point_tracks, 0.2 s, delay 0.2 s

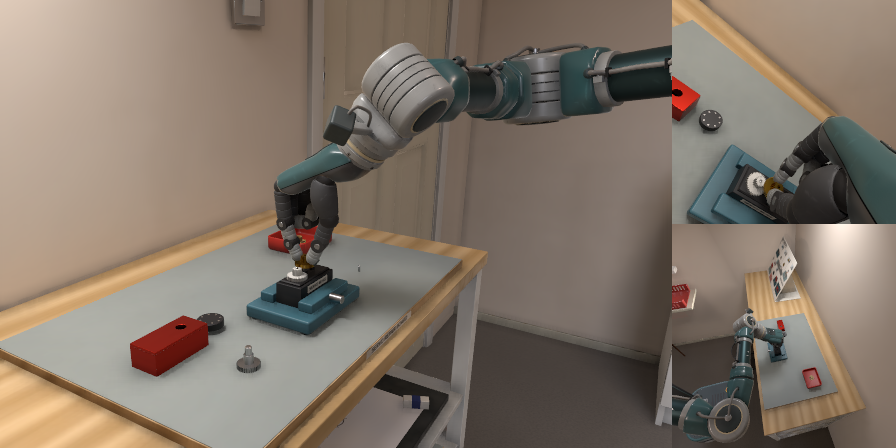R -37 32 666, -6 94 32, -86 -21 46, 0, tips 15 36 124, 16 56 126, 7 44 68, -10 41 60, -21 40 54. Base. Camera 318, 2 -95 -30
0: (307.9, 149.9, 0.627)
1: (310.7, 252.2, 0.662)
2: (296.5, 248.2, 0.671)
3: (0.015, 0.036, 0.124)
4: (0.016, 0.056, 0.126)
5: (0.007, 0.044, 0.068)
6: (-0.010, 0.041, 0.060)
7: (-0.021, 0.040, 0.054)
base: (0.000, 0.000, 0.000)

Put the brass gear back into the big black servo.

0: (307.7, 155.6, 0.630)
1: (310.5, 257.3, 0.664)
2: (296.4, 253.3, 0.673)
3: (0.015, 0.039, 0.123)
4: (0.016, 0.052, 0.124)
